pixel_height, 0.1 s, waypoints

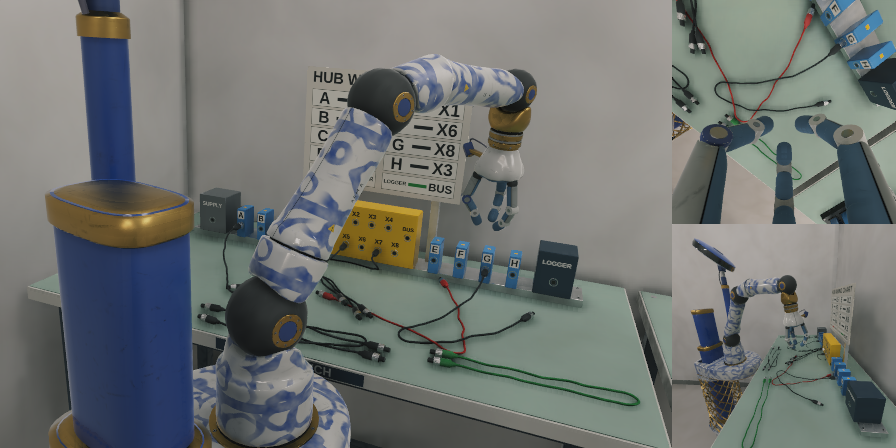R 319 310 1050, 0 99 13, 100 1 -1, 28, tips 0 -22 147, 19 11 147, -19 11 147. Base. Camera 545, 2 31 95, 100 -6 0

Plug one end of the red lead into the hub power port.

R476229196498496500501i501501500m500500500 B500500500
